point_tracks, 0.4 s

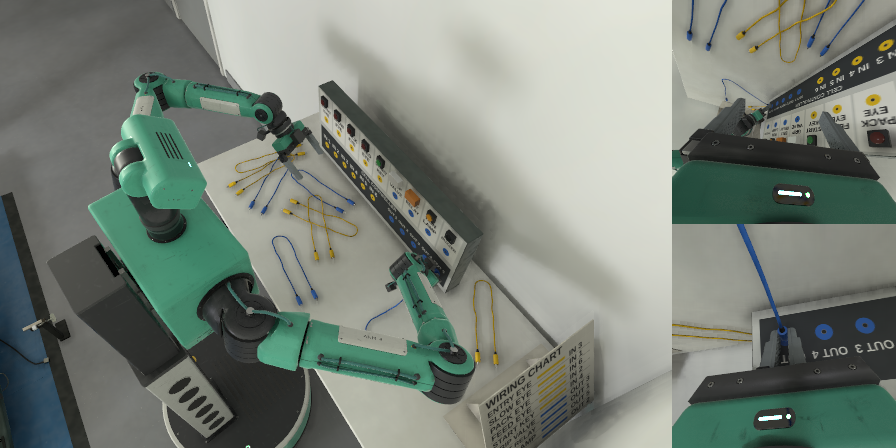R 301 154 1424, 53 15 84, -55 -69 47, 12. L -83 -189 1418, 55 70 45, 50 -71 50, 110. Base. Camera 2127, 0 -57 -82
0: (417.4, 270.0, 1.324)
1: (435.4, 276.6, 1.416)
2: (428.6, 268.9, 1.432)
10: (284.7, 131.2, 1.364)
11: (319.0, 148.7, 1.450)
12: (296.7, 175.8, 1.386)
base: (0.000, 0.000, 0.000)

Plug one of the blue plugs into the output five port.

0: (419.6, 269.3, 1.327)
1: (436.5, 274.3, 1.422)
2: (432.4, 269.5, 1.431)
10: (285.1, 131.2, 1.365)
11: (319.3, 148.7, 1.451)
12: (297.1, 175.8, 1.386)
